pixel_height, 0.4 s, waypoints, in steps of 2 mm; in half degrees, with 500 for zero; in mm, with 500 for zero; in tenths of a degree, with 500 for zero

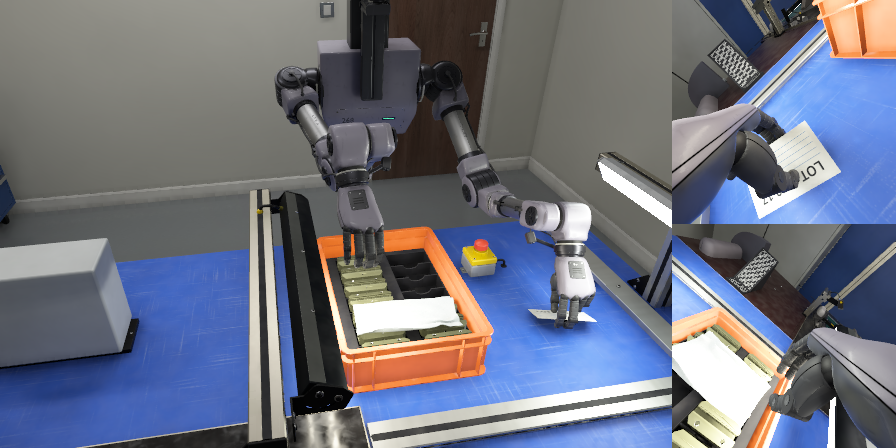R 52 558 786, -2 100 -1, 26 0 -97, 30, tips 15 25 124, 22 69 125, 5 69 125, -13 69 121, -33 70 110. L 495 772 843, 0 100 -2, 9 2 100, 36, tips 16 -24 124, 23 -75 125, 5 -74 125, -12 -42 57, -28 -39 52. Base. Camera 1645, -1 53 85, 100 2 0

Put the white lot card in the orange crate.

R366254544500500500501t500500500i500500500r500500500l500500500 L558309443500500500498t499502500i500502500m500502500r500502509l501501507 B500500500
